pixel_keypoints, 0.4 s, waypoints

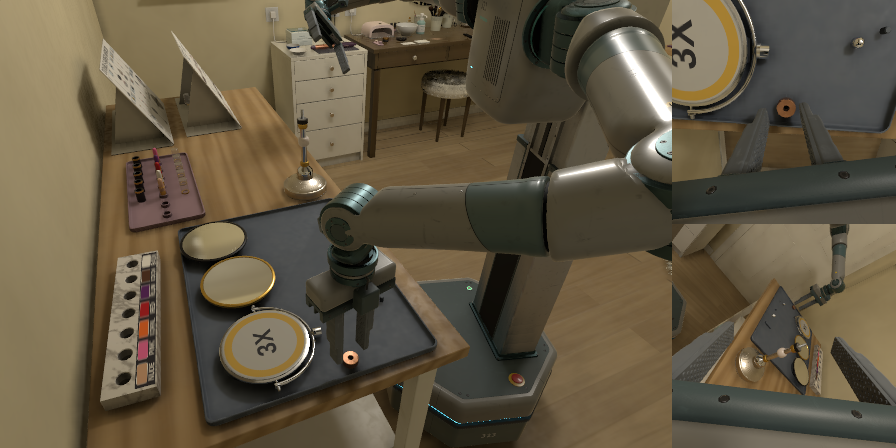R -11 -484 1202, 20 81 -55, -57 -36 -74, 128. L 22 201 693, 0 81 58, 83 -33 46, 40. Base. Camera 614, 0 -81 -58

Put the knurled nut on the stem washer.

R487210500509269500479218500 L515620528528682524499708525 B500500500
